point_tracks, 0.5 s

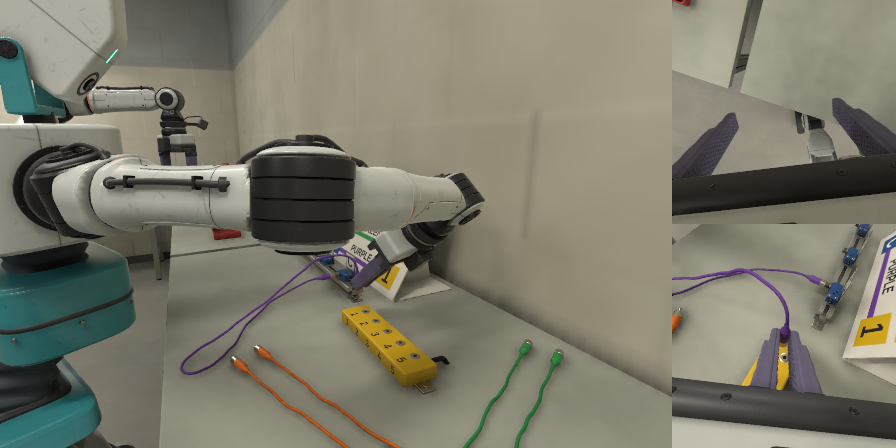R 51 110 706, -48 56 67, 73 -18 66, 12. L -447 -89 1064, 3 97 23, 77 13 -62, 128. Base. Camera 363, -2 -97 -23
0: (398.5, 247.6, 0.625)
1: (355.8, 282.2, 0.696)
2: (367.1, 277.5, 0.717)
10: (175.9, 150.4, 1.036)
11: (194.7, 194.4, 1.018)
12: (168.6, 190.7, 1.110)
base: (0.000, 0.000, 0.000)

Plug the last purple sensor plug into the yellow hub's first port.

0: (401.8, 271.5, 0.614)
1: (362.5, 292.6, 0.704)
2: (370.7, 290.1, 0.715)
10: (175.9, 150.4, 1.036)
11: (194.7, 194.5, 1.018)
12: (168.6, 190.7, 1.110)
